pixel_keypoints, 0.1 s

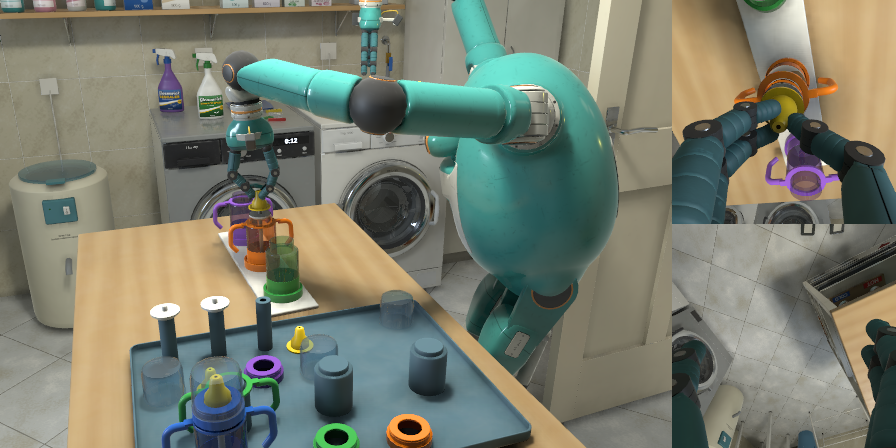R 88 -420 1698, 0 93 37, -7 37 -93, 126, tips 0 -75 146, 12 74 147, -12 74 147. L -157 -66 1270, 7 93 36, -99 10 -7, 4, tips 0 10 145, 12 -11 146, -12 -11 146. Base. Camera 580, 0 -93 -37

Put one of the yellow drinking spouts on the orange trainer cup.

R533192500 L413362500415451500424449500t500494497i500504498m500505498 B500500500
